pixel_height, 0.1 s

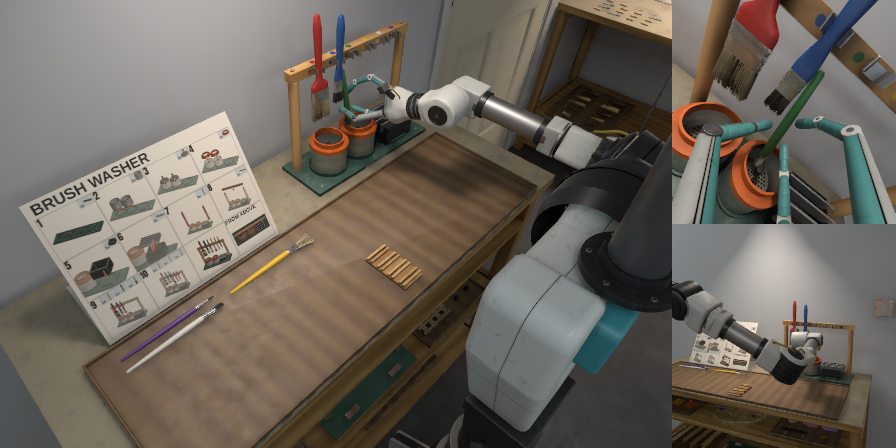R 44 700 1115, -71 35 61, 60 -14 78, 40, tips 0 -26 199, 23 13 199, -23 13 199. Base. Camera 851, 1 72 70, 100 -2 0

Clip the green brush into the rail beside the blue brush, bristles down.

R347101152t500500500i500500500m500500500 B500500500
